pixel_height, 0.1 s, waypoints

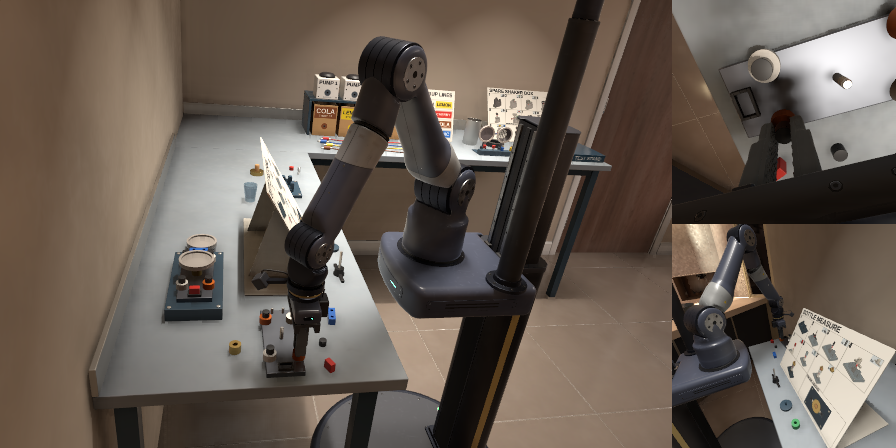R -2 636 774, 0 100 0, -20 0 98, 15. Base. Camera 676, 5 43 90, 99 -11 0

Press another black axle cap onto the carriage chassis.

R299347034500501500485 B501500500
